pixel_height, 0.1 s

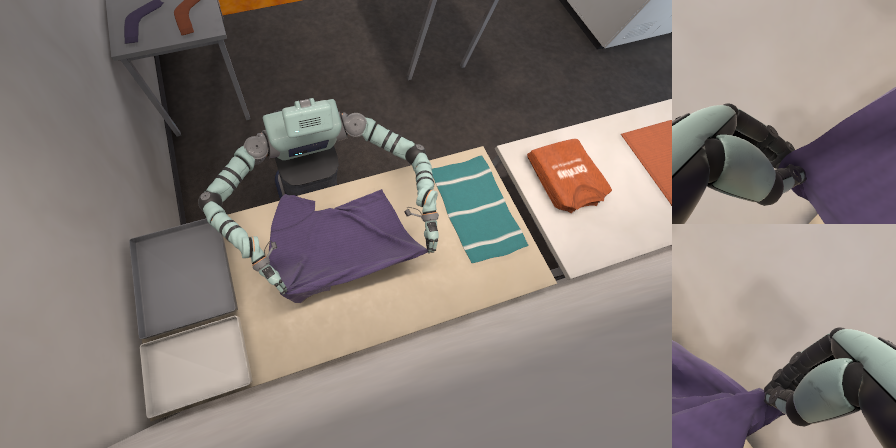R -164 1211 178, 34 82 -46, 48 -57 -67, 0, tips 15 39 102, 18 44 105, 6 43 104. L 404 1219 341, 10 82 -56, -15 57 81, 0, tips 16 -36 103, 19 -48 106, 7 -45 105. Base. Camera 1430, 2 94 34, 100 -3 0

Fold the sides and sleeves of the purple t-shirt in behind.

R283292216499501501500t502527483i498480488m499492496 L429252204499497501500t501472483i497524487m497511494 B500500500
